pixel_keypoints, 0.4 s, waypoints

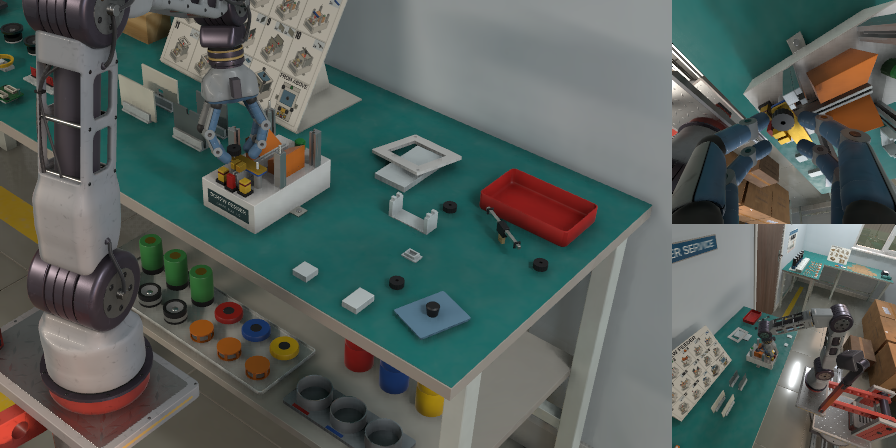R -169 -126 1812, 7 92 38, 94 -19 29, 31, tips 18 -23 147, 18 23 146, -18 23 146, -18 -23 146. Base. Camera 1100, 2 -80 -59

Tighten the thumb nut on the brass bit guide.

R390287499390395497417380505i500500500m500500500r500500500 B500500500
